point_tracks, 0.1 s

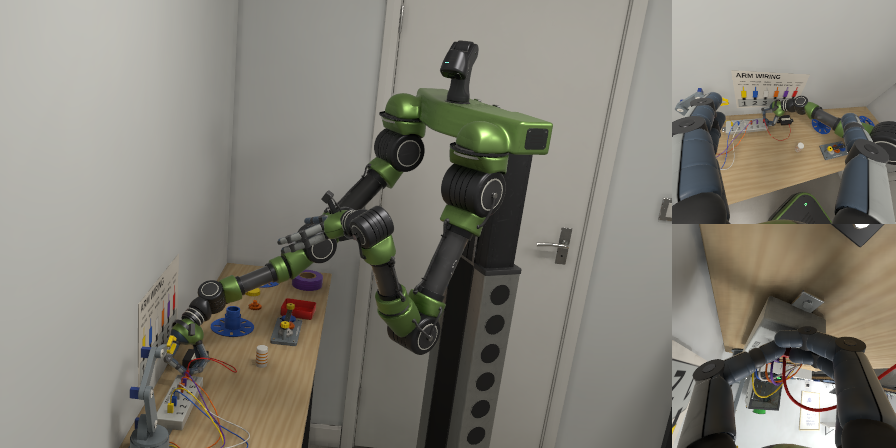R -405 409 1937, 5 94 -35, 86 13 49, 0, tips 0 -7 129, 12 0 128, -12 11 131. L -92 21 1732, -88 19 45, 35 -39 85, 126, tips 0 75 145, 12 -74 147, -12 -74 147. Base. Camera 1046, 9 -95 -30
0: (186.3, 330.4, 1.979)
1: (181.8, 374.1, 1.932)
2: (188.9, 374.3, 1.942)
3: (0.000, -0.007, 0.129)
4: (0.012, 0.000, 0.128)
5: (-0.012, 0.011, 0.131)
10: (340.6, 222.3, 1.679)
11: (308.6, 219.9, 1.795)
12: (284.6, 244.2, 1.670)
13: (0.000, 0.075, 0.145)
14: (0.012, -0.074, 0.147)
15: (-0.012, -0.074, 0.147)
base: (0.000, 0.000, 0.000)

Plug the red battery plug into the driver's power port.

0: (186.7, 333.1, 1.981)
1: (182.3, 376.9, 1.934)
2: (189.4, 377.1, 1.944)
3: (0.000, 0.006, 0.121)
4: (0.012, -0.006, 0.123)
5: (-0.012, -0.008, 0.117)
10: (340.3, 222.3, 1.679)
11: (308.3, 219.9, 1.794)
12: (284.4, 244.2, 1.670)
